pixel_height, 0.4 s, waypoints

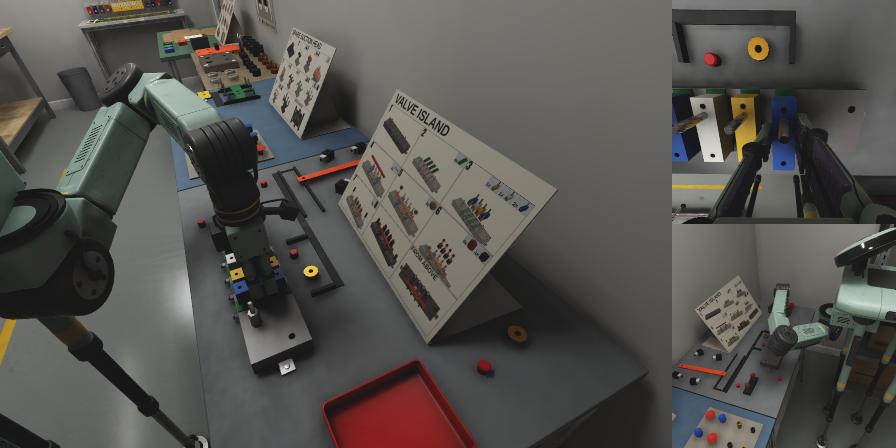R -156 439 385, 0 100 0, 41 0 -91, 26. Base. Camera 517, -4 64 77, 100 6 0

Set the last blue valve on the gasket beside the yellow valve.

R261283067500500500495
